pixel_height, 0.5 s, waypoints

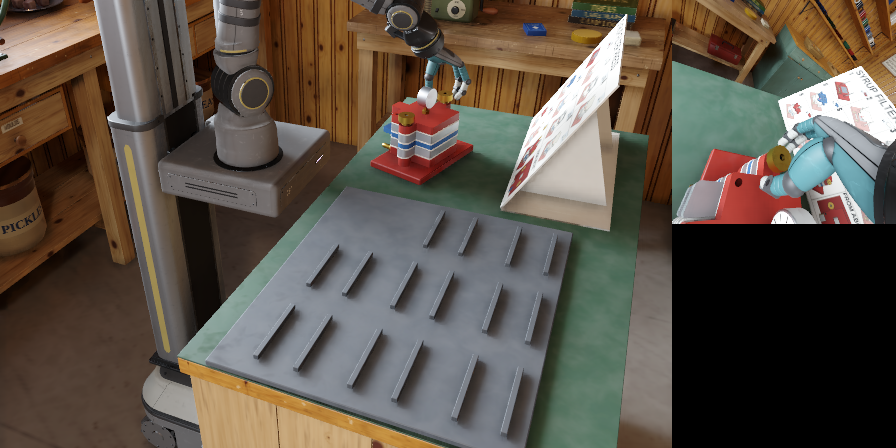R 220 533 1297, -2 100 0, 94 2 34, 44, tips 13 11 104, 18 67 105, 4 67 105. Base. Camera 657, 0 55 84, 100 1 0

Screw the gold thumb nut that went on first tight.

R444092127499598499501t500500500i500501500m500500500
